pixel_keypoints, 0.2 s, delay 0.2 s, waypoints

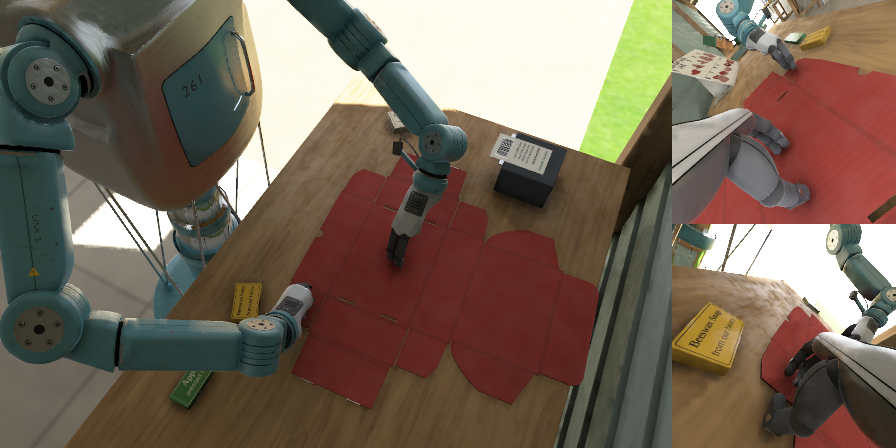R -71 177 992, 7 46 88, 41 -82 40, 17, tips 17 25 106, 17 69 107, 6 44 74. L 134 39 1068, 1 58 81, 44 -73 52, 57, tips 15 -12 124, 21 -83 125, 4 -84 125. Base. Camera 1689, 0 -58 -81

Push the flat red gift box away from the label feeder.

R453607503458652503466626503t500500501i500500500m500500499 L571476511571507512556553509t500501500i500501501m500500500 B500500500
